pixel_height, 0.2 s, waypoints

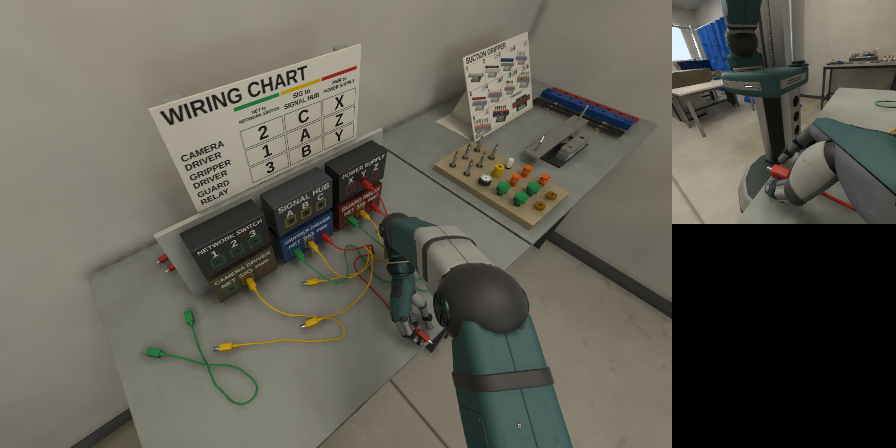R 194 678 277, 56 70 -43, -61 0 -79, 16, tips 15 25 124, 15 68 126, 6 43 74. Base. Head 53 49. Camera 698, 0 75 66, 100 0 0

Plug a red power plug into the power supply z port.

R425330018500502500500t500500500i500500500m500500500 B500500500
